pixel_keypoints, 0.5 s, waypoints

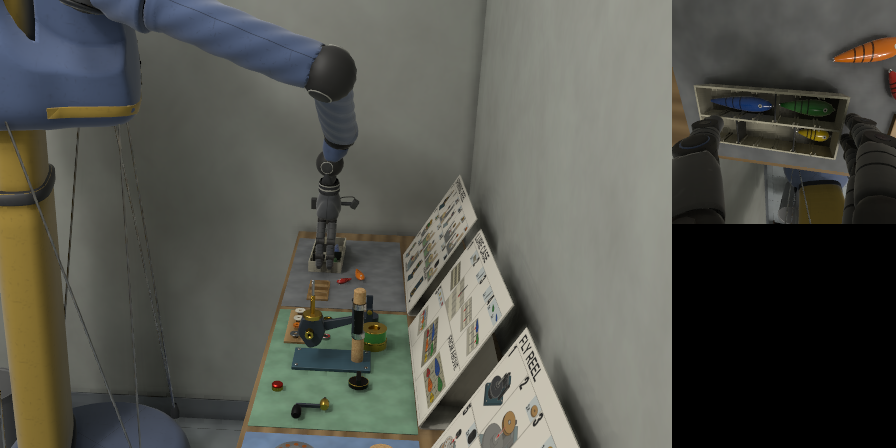R -24 66 2208, -3 89 46, -9 46 -88, 152, tips 0 -92 177, 15 90 179, -15 90 179. Camera 811, 3 -95 -32

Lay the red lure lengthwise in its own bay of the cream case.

R492456492t500501500i500501500m500500500
